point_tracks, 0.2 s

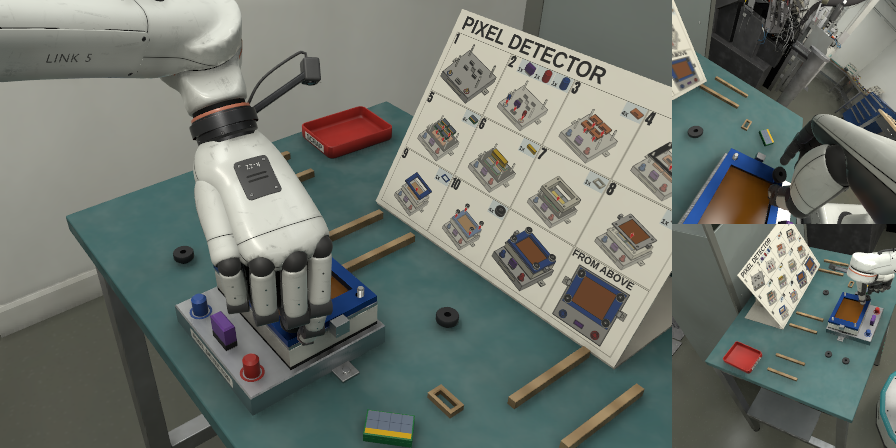R -45 91 749, 3 80 60, 47 52 -71, 22, tips 22 36 177, 21 97 178, 9 61 105, -14 57 94, -30 55 85. Base. Camera 611, -2 -81 -59
0: (284.3, 217.7, 0.677)
1: (283.9, 297.7, 0.763)
2: (301.1, 322.0, 0.734)
3: (0.022, 0.036, 0.177)
4: (0.021, 0.097, 0.178)
5: (0.009, 0.061, 0.105)
6: (-0.014, 0.057, 0.094)
7: (-0.030, 0.055, 0.085)
base: (0.000, 0.000, 0.000)

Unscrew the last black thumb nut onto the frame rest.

0: (285.6, 217.8, 0.679)
1: (288.2, 297.4, 0.766)
2: (297.2, 323.9, 0.734)
4: (0.021, 0.096, 0.178)
5: (0.009, 0.062, 0.105)
6: (-0.014, 0.057, 0.093)
base: (0.000, 0.000, 0.001)
